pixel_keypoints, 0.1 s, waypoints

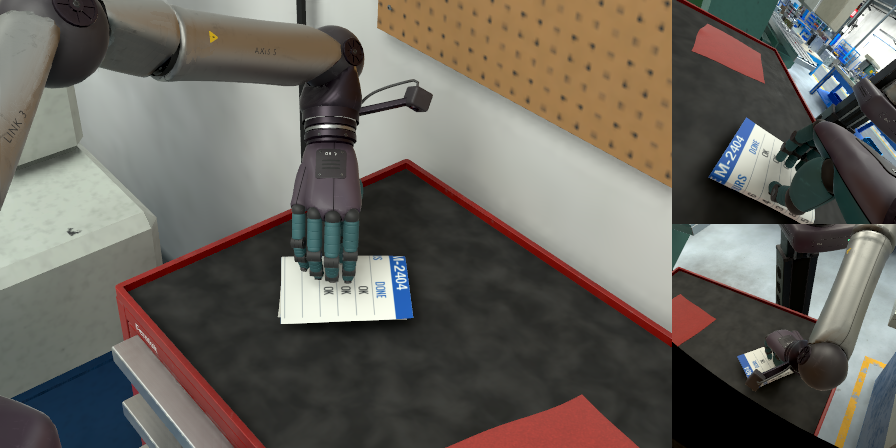R 8 44 1061, 1 88 48, -3 48 -88, 26, tips 15 27 124, 21 68 126, 4 67 125, -13 68 122, -28 70 109. Camera 720, 1 -80 -60

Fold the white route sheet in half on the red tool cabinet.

R506436507506556507505586511t500500500i500500500m500501500r500500500l500500500
